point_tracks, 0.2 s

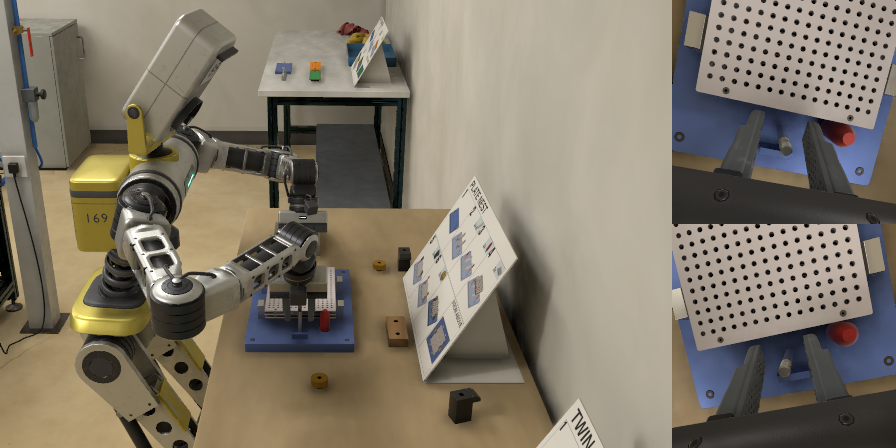R -74 182 1598, -2 72 69, 100 1 2, 35. L -77 90 1815, -1 100 7, -100 -1 -3, 36. Base. Camera 869, 1 -92 -40
0: (297.4, 272.9, 1.515)
1: (284.6, 312.9, 1.597)
2: (312.0, 313.0, 1.599)
10: (302.1, 210.1, 1.806)
11: (289.7, 262.0, 1.814)
12: (313.9, 262.2, 1.816)
base: (0.000, 0.000, 0.000)

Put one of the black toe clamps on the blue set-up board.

0: (298.0, 259.1, 1.494)
1: (286.2, 300.5, 1.577)
2: (313.8, 301.6, 1.575)
10: (302.7, 197.8, 1.798)
11: (290.2, 250.1, 1.806)
12: (314.5, 250.2, 1.808)
